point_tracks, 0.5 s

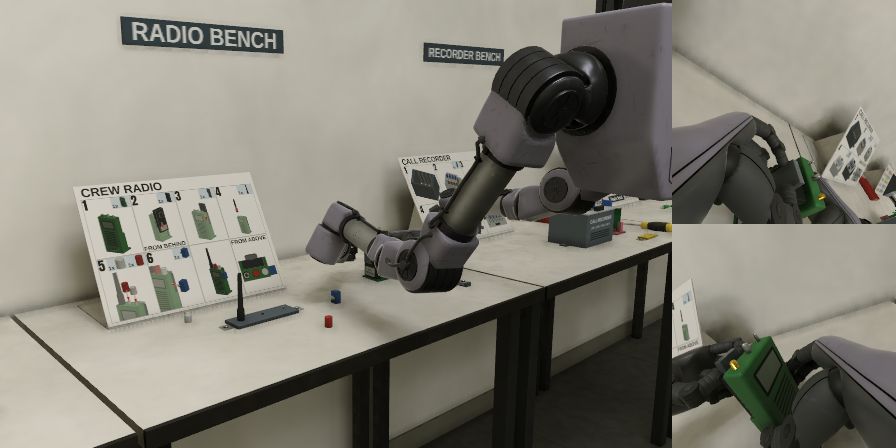R 109 90 1568, -70 59 -40, -59 -16 79, 54, tips 15 13 124, 24 82 125, 5 82 125, -12 43 55, -28 40 51. L 80 39 1539, 82 4 57, 57 -1 -82, 12, tips 17 -27 109, 22 -63 109, 5 -45 63, -12 -43 55, -28 -40 51. Base. Camera 1229, -1 -98 -19
0: (409.9, 230.4, 1.616)
1: (388.3, 262.2, 1.538)
2: (369.2, 256.2, 1.597)
3: (0.015, 0.013, 0.124)
4: (0.024, 0.082, 0.125)
5: (0.005, 0.082, 0.125)
6: (-0.012, 0.043, 0.055)
7: (-0.028, 0.040, 0.051)
10: (327.0, 237.6, 1.471)
11: (371.6, 238.8, 1.526)
12: (363.7, 238.7, 1.553)
13: (0.017, -0.027, 0.109)
14: (0.022, -0.063, 0.109)
15: (0.005, -0.045, 0.063)
16: (-0.012, -0.043, 0.055)
17: (-0.028, -0.040, 0.051)
base: (0.000, 0.000, 0.000)

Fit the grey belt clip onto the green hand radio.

0: (410.0, 231.0, 1.615)
1: (386.4, 262.2, 1.544)
2: (371.1, 257.4, 1.591)
3: (0.017, 0.047, 0.116)
4: (0.024, 0.066, 0.123)
5: (0.004, 0.064, 0.121)
10: (327.2, 243.3, 1.474)
11: (370.3, 244.3, 1.534)
12: (365.3, 244.1, 1.550)
13: (0.018, -0.036, 0.105)
14: (0.021, -0.054, 0.105)
